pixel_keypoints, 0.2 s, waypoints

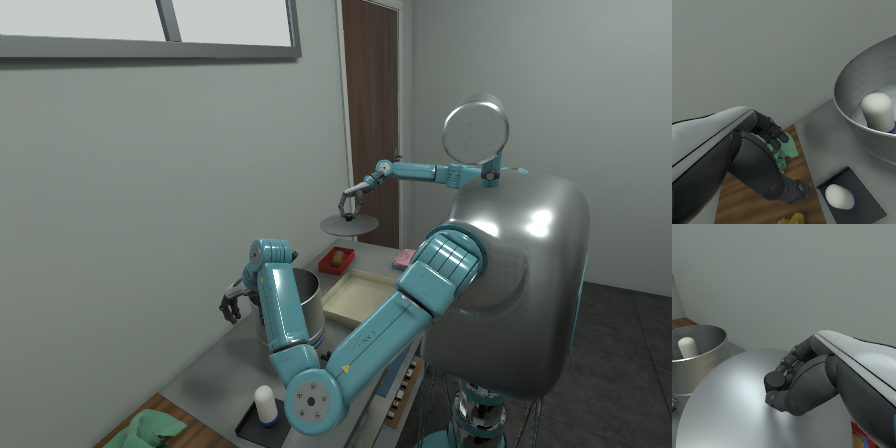R 51 -35 1244, -17 97 -17, -96 -12 26, 22, tips 16 28 124, 21 68 126, 4 60 125. L -209 228 791, 9 91 41, 94 5 -33, 62, tips 15 -8 125, 22 -85 126, 4 -86 125. Base. Camera 851, -9 -91 -41

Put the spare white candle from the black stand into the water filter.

R517440501516485503509484500t501510498i500493498m500497499 L404576502430641500398634503t500500500i500500500m500500500 B494512517
